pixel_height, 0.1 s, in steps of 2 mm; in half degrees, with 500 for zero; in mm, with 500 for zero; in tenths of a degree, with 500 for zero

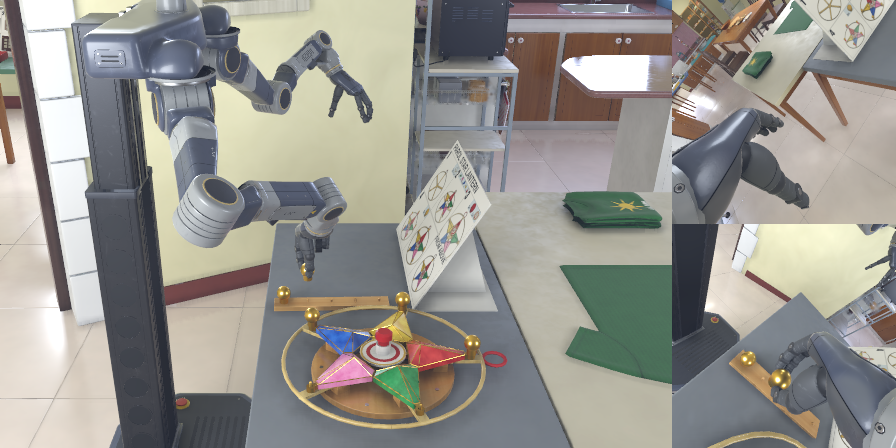R -58 757 1387, 0 100 0, -23 0 97, 22, tips 15 28 124, 24 64 125, 6 66 125, -10 43 56, -22 42 51. L 43 652 2171, -1 100 0, -91 0 42, 96, tips 15 12 123, 21 -106 124, 4 -106 125, -13 -107 122, -28 -104 102. Base. Camera 1650, 0 43 91, 100 -1 0

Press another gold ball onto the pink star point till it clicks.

R306269458501517500485t502519494i498491497m499490496r500500500l501499501 L347115500 B500500500
